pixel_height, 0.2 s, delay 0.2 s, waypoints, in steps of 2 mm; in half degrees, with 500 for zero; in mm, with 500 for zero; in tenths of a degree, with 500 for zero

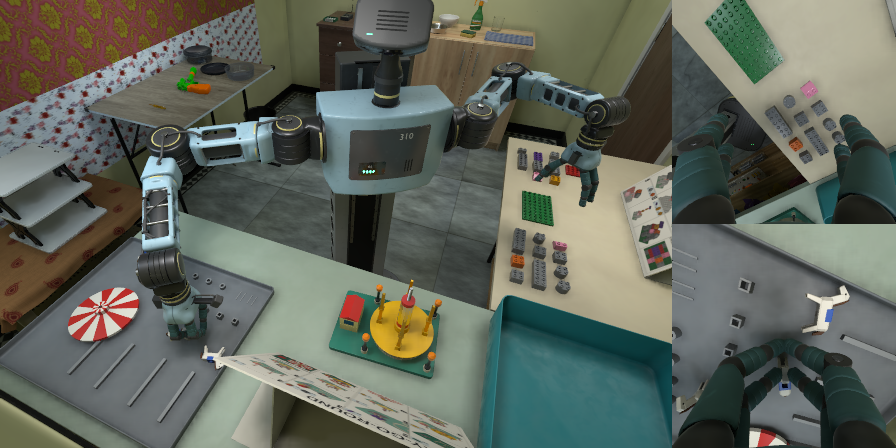R -323 740 427, 0 100 0, -1 0 -100, 0, tips 19 -5 130, 19 6 130, -19 11 131, -19 -9 131. L 640 597 784, -1 100 -1, 54 0 -84, 112, tips 19 66 131, 19 -66 131, -19 -66 131, -19 66 131. Base. Camera 1575, 0 69 73, 100 -1 0

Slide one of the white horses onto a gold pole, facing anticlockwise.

R193326420t500508496i500487493m500484493r500516492 L563186489t500500500r500500500 B500500500
